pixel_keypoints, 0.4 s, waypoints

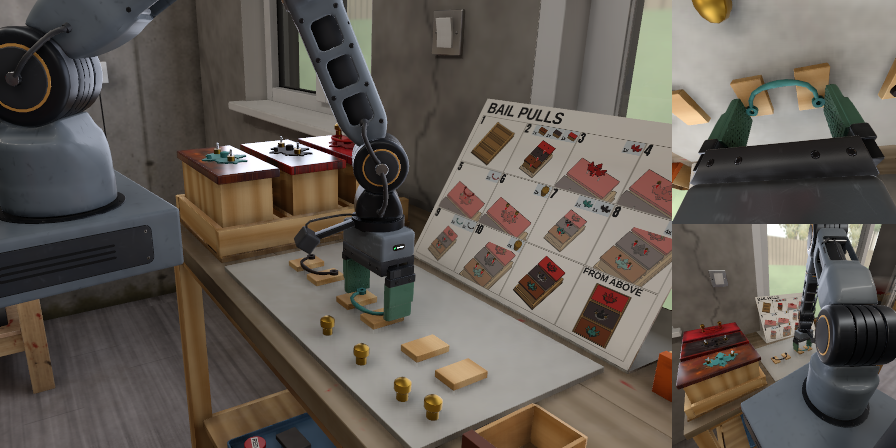R 56 98 794, 0 95 32, -50 -27 82, 89. Base. Camera 376, 0 -95 -32

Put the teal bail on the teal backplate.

R533441502552585507513549497 B500500500
